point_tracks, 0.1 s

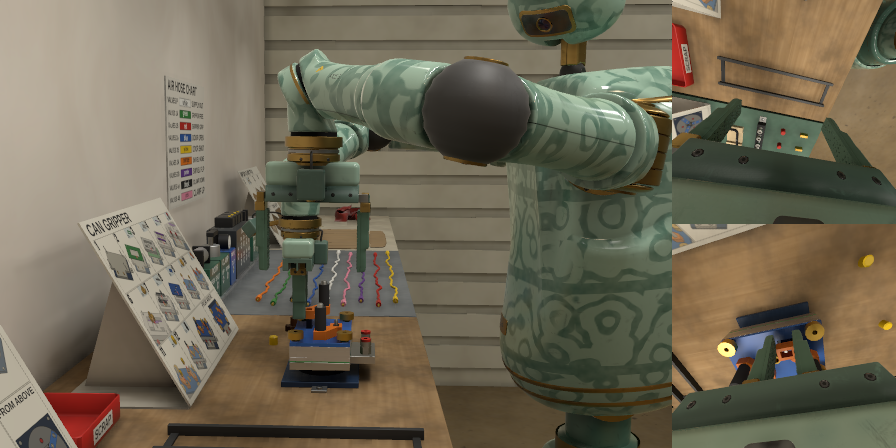R -59 140 1209, -1 99 11, 4 -11 99, 23. L -29 45 903, -1 99 10, 100 2 -4, 108. Base. Camera 384, 0 -99 -12
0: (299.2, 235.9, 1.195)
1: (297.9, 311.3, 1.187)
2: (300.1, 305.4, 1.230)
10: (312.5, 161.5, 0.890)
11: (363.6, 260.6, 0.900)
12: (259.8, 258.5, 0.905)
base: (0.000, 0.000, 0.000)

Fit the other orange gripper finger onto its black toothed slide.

0: (299.2, 238.7, 1.195)
1: (298.6, 312.5, 1.198)
2: (299.6, 309.7, 1.218)
10: (312.6, 161.5, 0.890)
11: (363.6, 260.6, 0.900)
12: (259.8, 258.5, 0.905)
